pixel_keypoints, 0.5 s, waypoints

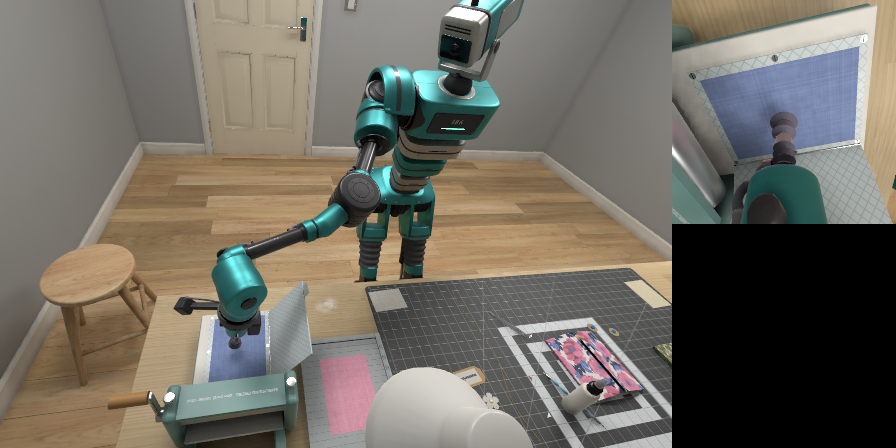R -198 234 643, -25 72 64, -21 -69 69, 40. Camera 695, 12 -77 -63

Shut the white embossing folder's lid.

R498608407452662412452612400
